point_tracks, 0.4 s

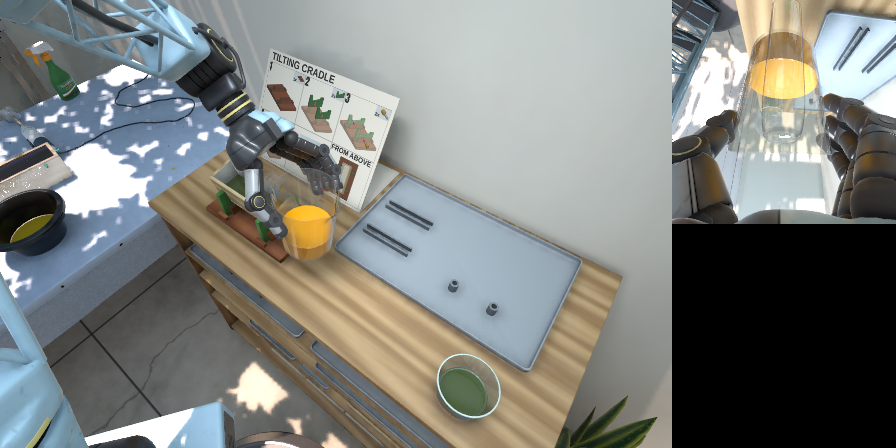R -58 -40 676, 55 76 34, 59 -64 49, 109, tips 0 -71 176, 30 56 178, 0 62 178, -30 59 178. Base. Camera 756, -4 -63 -78
0: (261.8, 145.2, 0.635)
1: (279.1, 223.9, 0.645)
2: (324.5, 179.6, 0.708)
3: (0.000, -0.071, 0.176)
4: (0.030, 0.056, 0.178)
5: (0.000, 0.062, 0.178)
6: (-0.030, 0.059, 0.178)
base: (0.000, 0.000, 0.000)

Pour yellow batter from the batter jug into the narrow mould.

0: (246.7, 117.4, 0.643)
1: (263.4, 193.7, 0.664)
2: (305.0, 157.9, 0.719)
3: (0.000, -0.050, 0.177)
4: (0.030, 0.044, 0.177)
5: (0.000, 0.052, 0.178)
6: (-0.030, 0.046, 0.178)
